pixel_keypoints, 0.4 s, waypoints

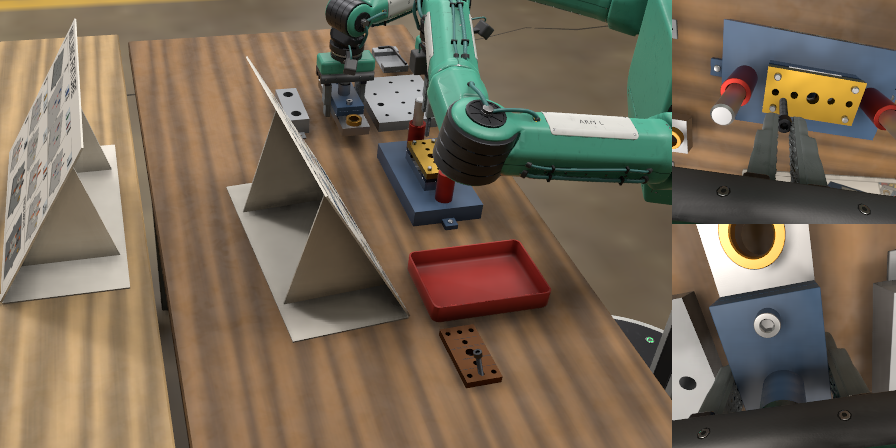R 14 -240 1848, -6 80 60, -97 10 -23, 56. L 171 -212 1621, -6 79 61, 24 60 -76, 11. Camera 958, 5 -79 -61

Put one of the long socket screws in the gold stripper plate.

R510244497521321497491324498 L600233506594325508591317503
